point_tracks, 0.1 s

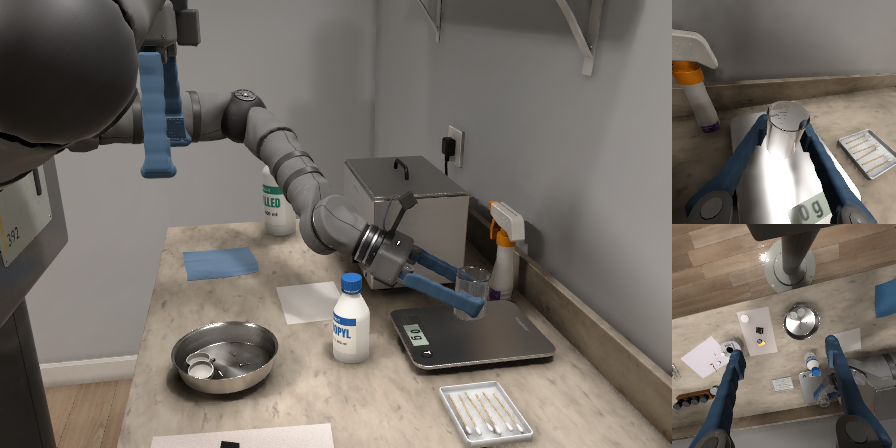R -190 -83 683, 0 93 36, -11 -35 93, 124. L 213 112 936, 89 44 -11, -28 35 -90, 46. Camera 511, 0 -93 -36
0: (155.6, 39.4, 0.640)
1: (156.8, 166.9, 0.616)
2: (175.6, 135.9, 0.750)
10: (402.4, 260.3, 0.950)
11: (470.4, 304.7, 0.907)
12: (473.7, 285.5, 0.966)

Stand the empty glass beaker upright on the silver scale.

0: (155.5, 39.5, 0.640)
1: (156.8, 166.9, 0.616)
2: (175.5, 135.9, 0.750)
10: (402.1, 264.1, 0.953)
11: (470.2, 307.0, 0.915)
12: (473.0, 290.5, 0.965)
